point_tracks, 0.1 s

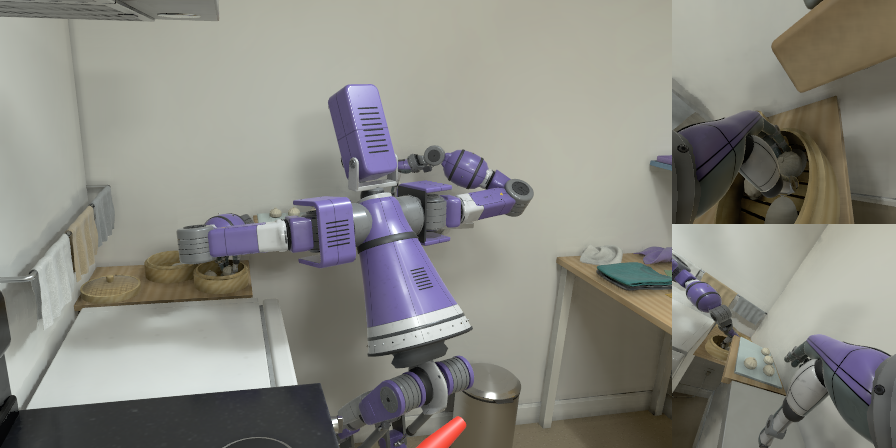R 140 -118 1877, -48 81 33, -86 -51 1, 96, tips 15 -12 123, 21 106 124, 4 106 125, -13 107 122. L -358 152 1837, -12 91 39, 67 36 -65, 33, tips 15 -21 124, 24 -68 125, 7 -69 124, -10 -41 60. Base. Camera 724, 2 -96 -29
0: (394.5, 158.3, 1.837)
1: (391.0, 197.1, 1.876)
2: (361.6, 179.6, 1.877)
3: (0.015, -0.012, 0.123)
4: (0.021, 0.106, 0.124)
5: (0.004, 0.106, 0.125)
6: (-0.013, 0.107, 0.122)
10: (229.0, 236.0, 1.790)
11: (231.9, 271.9, 1.820)
12: (223.2, 265.3, 1.854)
13: (0.015, -0.021, 0.124)
14: (0.024, -0.068, 0.125)
15: (0.007, -0.069, 0.124)
16: (-0.010, -0.041, 0.060)
base: (0.000, 0.000, 0.000)

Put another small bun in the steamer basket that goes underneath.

10: (229.0, 236.6, 1.791)
11: (230.7, 271.6, 1.825)
12: (224.4, 266.8, 1.850)
13: (0.016, -0.025, 0.124)
14: (0.023, -0.066, 0.125)
15: (0.007, -0.068, 0.124)
